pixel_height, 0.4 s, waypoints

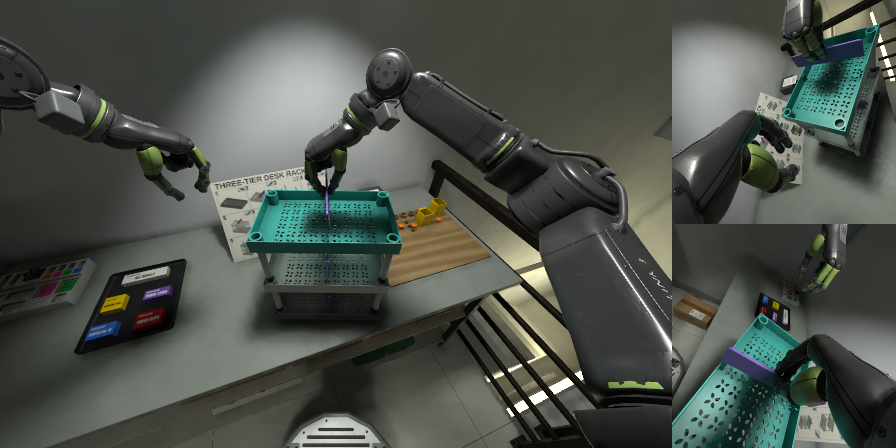R -18 267 395, 0 100 -1, -100 0 0, 0, tips 15 40 124, 24 54 125, 7 55 125, -10 43 56, -22 42 51. L -271 237 348, 1 100 0, -64 1 -77, 23, tips 15 -28 124, 24 -66 125, 6 -66 125, -10 -40 66, -22 -39 59. Base. Head 0 43. Camera 690, 0 68 73, 100 0 0

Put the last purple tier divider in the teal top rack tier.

R327188422500500501501t501509497i499495498m499494497r500500500l501499501 L190188453499500500501t500500500i501500500m500500500r500500500l500500499 B495510498 E501500
